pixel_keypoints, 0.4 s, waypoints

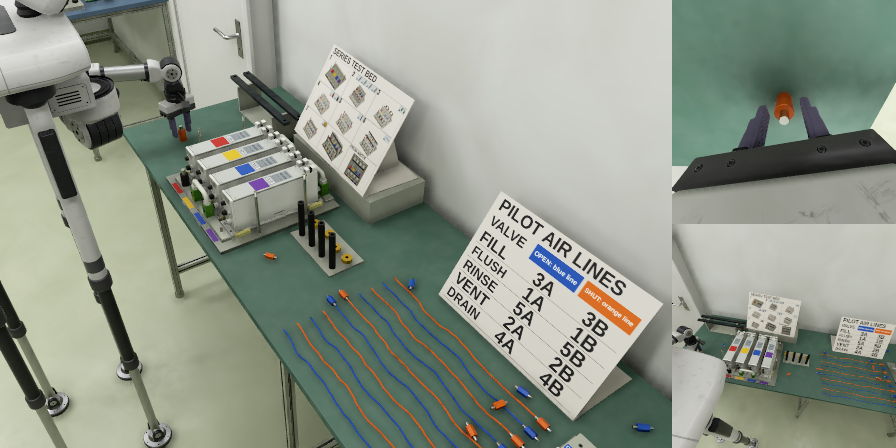R -527 -318 2024, -1 77 64, -67 47 -57, 44. Base. Camera 1082, 1 -77 -64

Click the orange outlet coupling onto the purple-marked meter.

R340312500349358494343362506 B500500500
